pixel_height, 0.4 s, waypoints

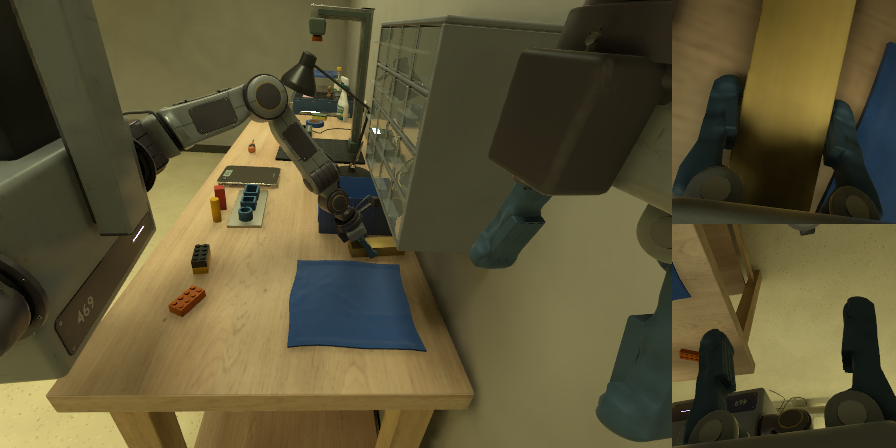R 102 97 102, 0 100 0, 15 0 -99, 72. L 124 498 718, 60 80 10, 17 0 -99, 52. Base. Camera 518, 4 52 86, 100 -7 0

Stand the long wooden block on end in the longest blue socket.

R551305421 L316221096495501528488 B500500500
